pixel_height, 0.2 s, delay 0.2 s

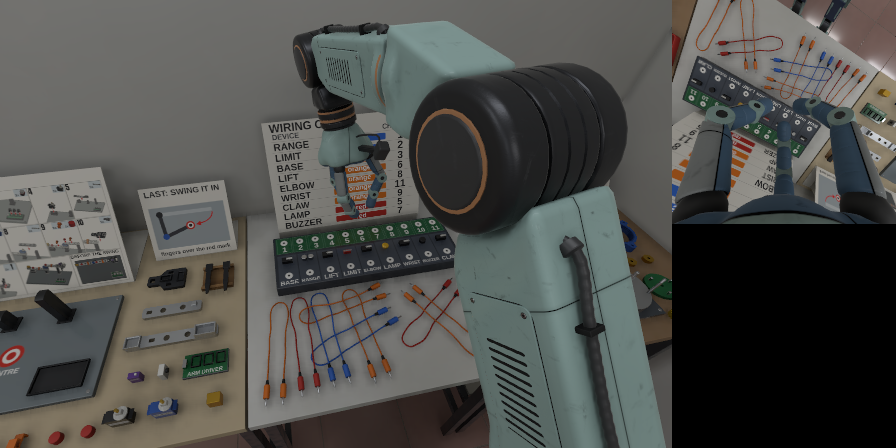R 40 408 447, 23 94 -26, -96 18 -21, 27, tips 0 -23 147, 18 10 147, -18 10 147. Base. Camera 725, 0 72 70, 100 0 0

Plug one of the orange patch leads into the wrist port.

R357203317500500501473t500515493i482490491m518490491 B500500500
